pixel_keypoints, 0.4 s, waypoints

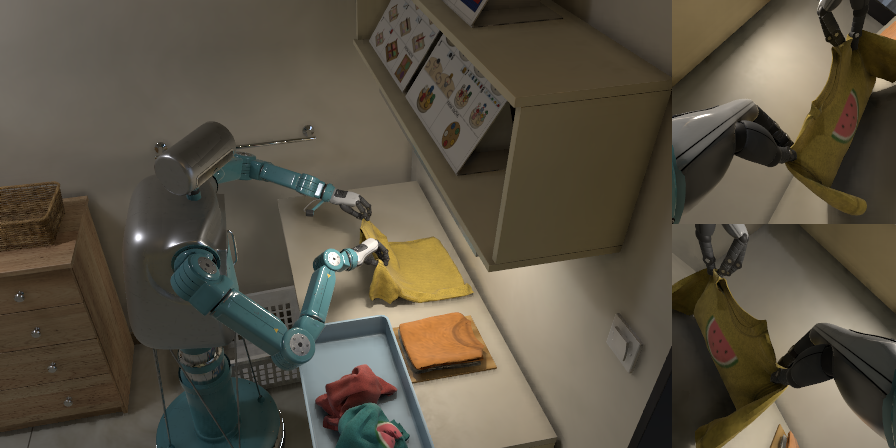R 140 116 1875, 58 49 65, 56 -82 12, 0, tips 15 39 126, 18 53 126, 4 48 126. L 99 -21 2066, 62 64 45, -73 26 64, 0, tips 13 -38 125, 19 -51 126, 4 -50 125. Base. Camera 1378, -3 -80 -60

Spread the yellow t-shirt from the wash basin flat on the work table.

R512539510531573510534565510t502523491i501484494m501493496 L497468505515505506519504506t503477491i501516493m501507496 B500500500
